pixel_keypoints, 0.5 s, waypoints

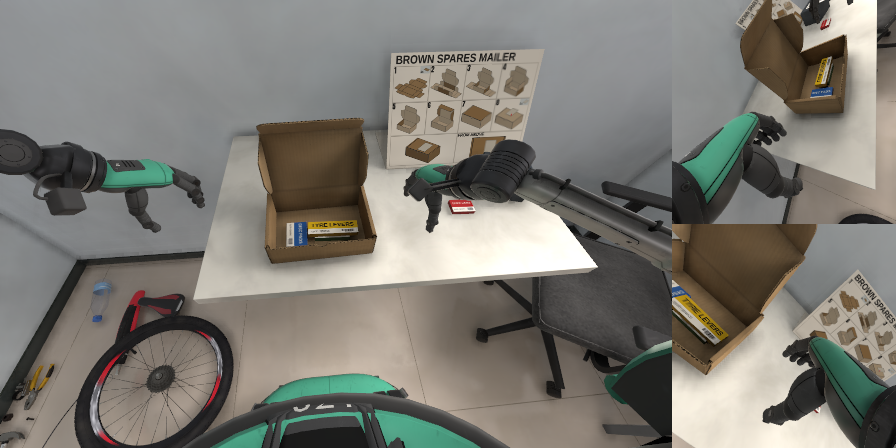R 179 -35 550, 1 58 82, -25 -79 56, 86, tips 15 -4 124, 21 97 125, 3 98 126, -13 98 122, -28 98 106. L -304 -21 491, -1 60 80, -68 58 -44, 70, tips 15 -4 124, 21 -90 125, 4 -89 125, -13 -90 122, -27 -90 109. Base. Head -5 48. Camera 535, 1 -60 -80

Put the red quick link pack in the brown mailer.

R644391669633472649623427631t500500500i500500500m500500500r500500500l500500500 L303409501320502503362464498t500499500i500501500m500500500r500499500l500499499 B500500500
